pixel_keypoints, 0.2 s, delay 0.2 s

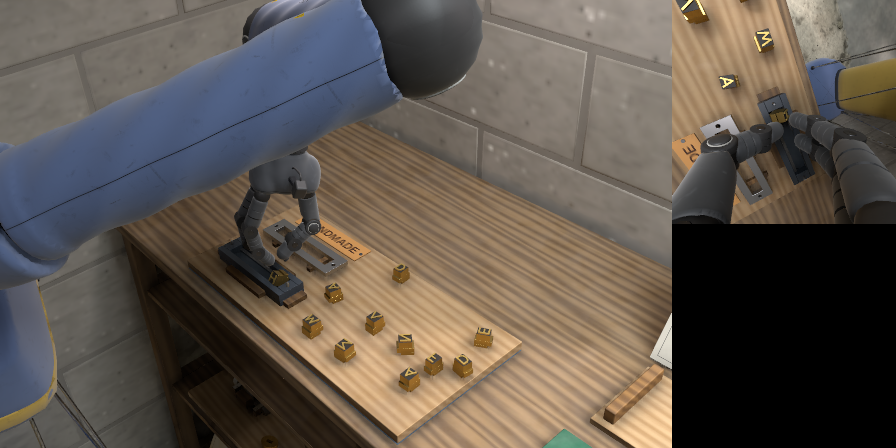R -96 42 1238, -13 89 44, -95 1 -30, 11, tips 0 -12 174, 15 16 178, -15 26 178. Camera 829, -6 -82 -57

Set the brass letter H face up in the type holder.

R438450483449548489424544499t500489502i500506500m500496500
